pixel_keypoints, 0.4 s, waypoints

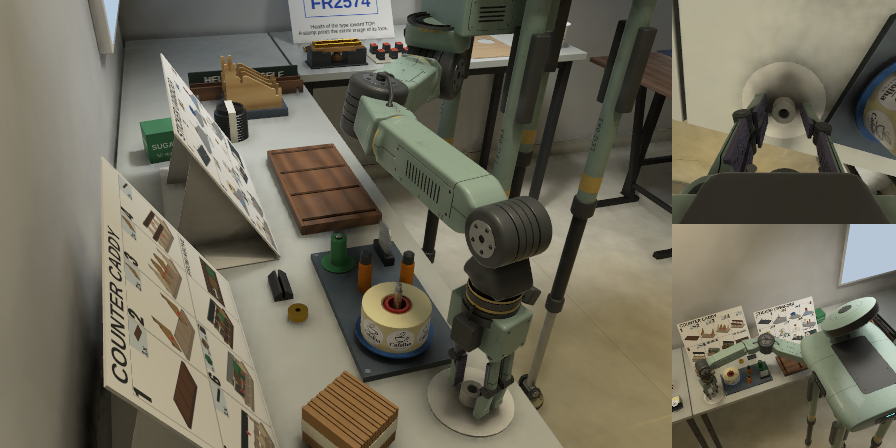R 181 214 742, -2 84 54, -58 -45 68, 43. Base. Camera 612, 2 -84 -55

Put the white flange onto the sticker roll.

R649642504645757515624730492
